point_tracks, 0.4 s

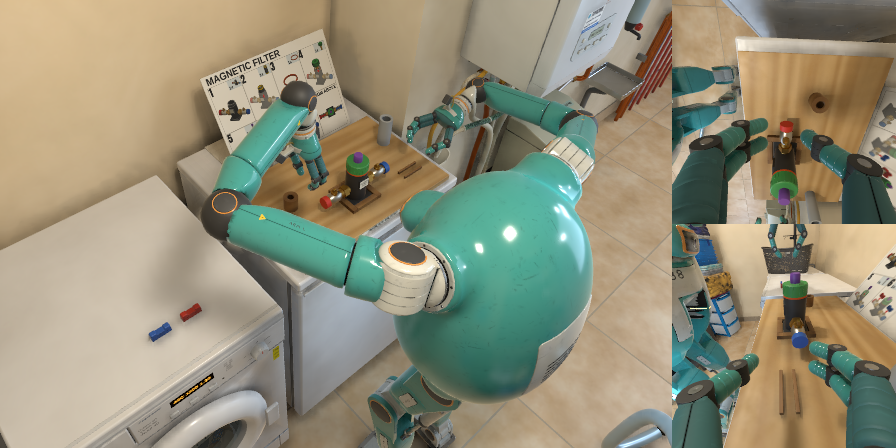R 235 -225 1536, -73 67 -17, -65 -59 47, 54, tips 0 -36 146, 12 35 147, -12 35 147. L -67 -112 1307, 4 60 80, -65 -59 48, 35, tips 0 27 145, 12 -25 147, -12 -25 146. Base. Camera 1116, 4 -66 -75
0: (449.4, 114.8, 1.556)
1: (429.4, 149.2, 1.518)
2: (410.0, 135.2, 1.554)
3: (0.000, -0.036, 0.146)
4: (0.012, 0.035, 0.147)
5: (-0.012, 0.035, 0.147)
10: (302.3, 138.7, 1.211)
11: (299.3, 169.2, 1.320)
12: (313.9, 181.9, 1.294)
13: (0.000, 0.027, 0.145)
14: (0.012, -0.025, 0.147)
15: (-0.012, -0.025, 0.146)
base: (0.000, 0.000, 0.000)

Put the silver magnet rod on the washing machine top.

0: (449.4, 114.8, 1.556)
1: (429.5, 149.2, 1.518)
2: (410.0, 135.2, 1.554)
3: (0.000, -0.037, 0.146)
4: (0.012, 0.036, 0.147)
5: (-0.012, 0.036, 0.147)
10: (333.7, 113.6, 1.245)
11: (329.3, 144.6, 1.355)
12: (344.1, 156.5, 1.329)
